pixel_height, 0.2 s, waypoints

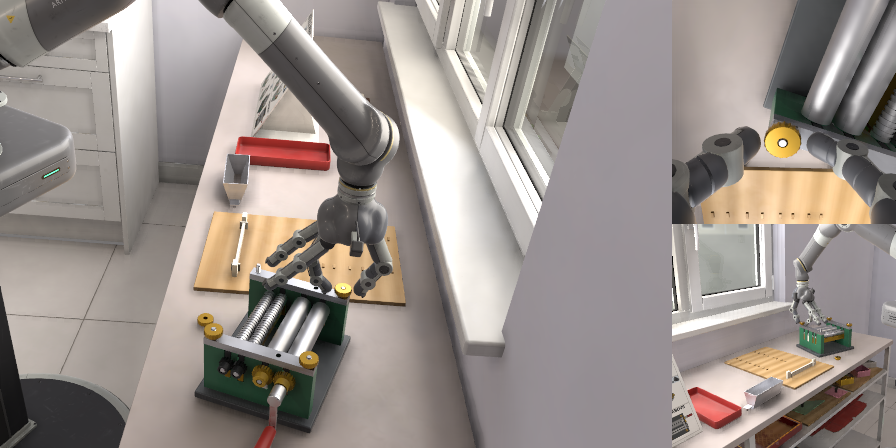R 86 710 916, 0 100 0, -100 0 1, 36, tips 0 -31 176, 30 122 159, 0 29 178, -30 124 157. Base. Camera 858, 6 54 84, 99 -10 0

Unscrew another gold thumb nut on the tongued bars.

R342282147500544500501t500500500i500503497m500500500r500499501 B500500500
